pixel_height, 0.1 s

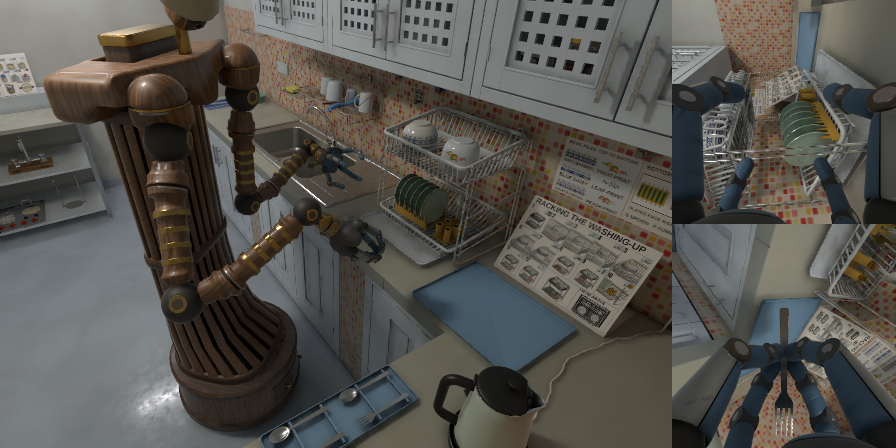R 125 778 1041, 74 65 18, 66 -75 0, 8, tips 0 -12 177, 13 0 176, 2 16 178, -16 -2 178. L 63 770 1615, 68 10 -72, -56 70 -43, 129, tips 0 74 179, 74 0 179, 0 -75 179, -74 0 179. Base. Camera 980, 0 54 84, 100 0 0

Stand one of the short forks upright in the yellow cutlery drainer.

R381244206490486492492t500501500i498500499m498496498r505503497 L350171211500500500501t500500500i501500500m500500500r499500500 B500500500
